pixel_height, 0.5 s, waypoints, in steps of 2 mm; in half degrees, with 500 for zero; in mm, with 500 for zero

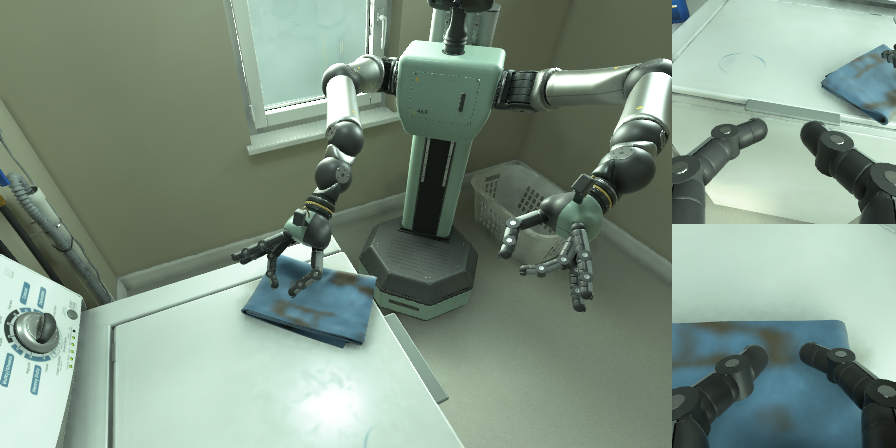R -111 563 454, -41 53 -74, -91 -19 37, 20, tips 0 -20 145, 23 103 129, 0 18 147, -23 102 129. L 279 451 406, -80 38 -47, -51 0 86, 22, tips 0 20 145, 23 -103 129, 0 -19 147, -23 -101 131. Camera 1537, -2 67 74, 100 3 0

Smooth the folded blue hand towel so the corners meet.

R278293473500500501500t500500500i500500500m500500500r500500500 L518258543500500500501t500500500i500500499m500500501r500497497
